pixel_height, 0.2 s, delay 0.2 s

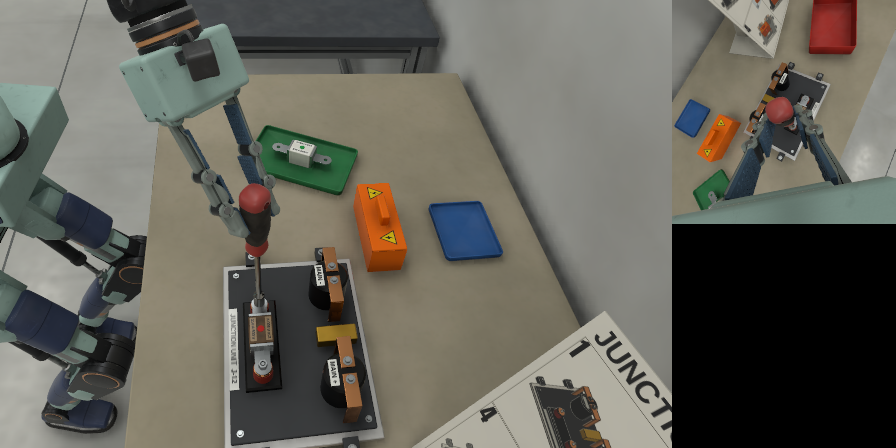R -56 431 370, 40 84 -37, -67 0 -74, 33. Camera 674, 7 77 63, 100 -9 0

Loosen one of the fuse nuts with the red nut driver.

R247207243500492500468
